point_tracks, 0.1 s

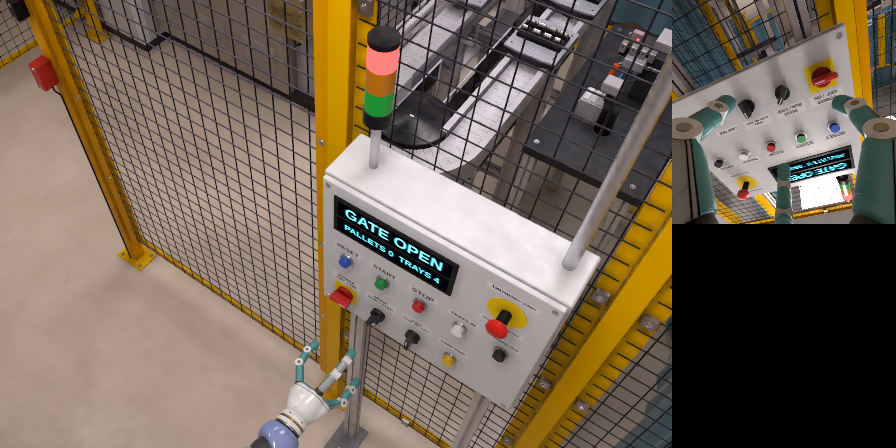R 7 289 1388, 59 -64 49, -49 -76 -42, 118, tips 0 -67 147, 58 33 147, -58 33 146. Camera 2390, 1 -60 -80
0: (303.5, 405.5, 1.329)
1: (354.1, 382.7, 1.417)
2: (322.0, 338.2, 1.359)
3: (0.000, -0.067, 0.147)
4: (0.058, 0.033, 0.147)
5: (-0.058, 0.033, 0.146)

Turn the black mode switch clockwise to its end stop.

0: (299.7, 410.6, 1.323)
1: (350.6, 387.1, 1.412)
2: (318.1, 342.7, 1.353)
4: (0.058, 0.034, 0.147)
5: (-0.058, 0.033, 0.147)
